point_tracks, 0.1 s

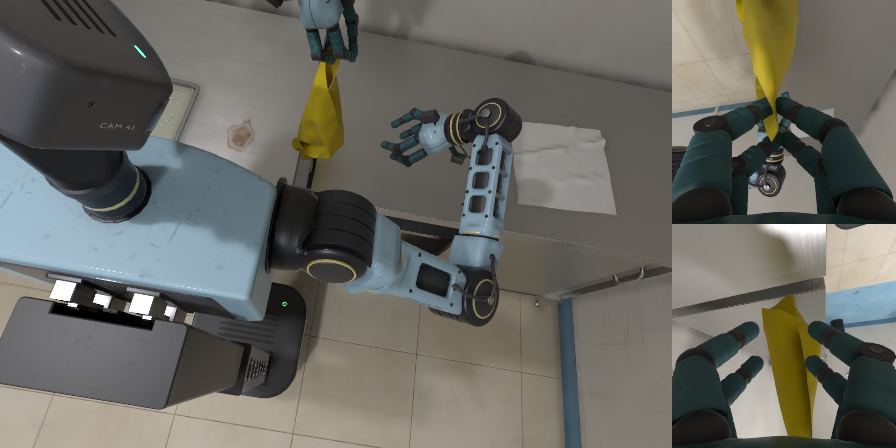R 130 -183 830, -69 -2 73, -41 83 -37, 42, tips 18 -29 131, 19 29 130, -19 29 131, -19 -28 130. L 11 -298 658, 31 35 88, 29 -92 27, 0, tips 19 -2 130, 19 -14 130, -19 -7 131, -19 3 131. Camera 1822, 9 -35 -93
0: (444.5, 130.3, 0.743)
1: (400.0, 128.4, 0.841)
2: (389.9, 149.7, 0.819)
3: (0.018, -0.029, 0.131)
4: (0.019, 0.029, 0.130)
5: (-0.019, 0.029, 0.131)
6: (-0.019, -0.028, 0.130)
10: (316.7, -12.4, 0.552)
11: (342.8, 45.3, 0.661)
12: (339.5, 54.6, 0.656)
13: (0.019, -0.002, 0.130)
14: (0.019, -0.014, 0.130)
15: (-0.019, -0.007, 0.131)
16: (-0.019, 0.003, 0.131)

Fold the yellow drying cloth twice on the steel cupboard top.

0: (438.9, 134.8, 0.760)
1: (393.1, 131.3, 0.852)
2: (384.2, 152.9, 0.829)
3: (0.018, -0.030, 0.132)
4: (0.019, 0.030, 0.131)
5: (-0.019, 0.030, 0.132)
6: (-0.019, -0.030, 0.131)
10: (316.8, -13.7, 0.553)
11: (342.2, 46.6, 0.661)
12: (337.0, 55.5, 0.656)
13: (0.019, -0.019, 0.118)
14: (0.019, 0.015, 0.114)
15: (-0.019, 0.023, 0.111)
16: (-0.019, -0.026, 0.110)
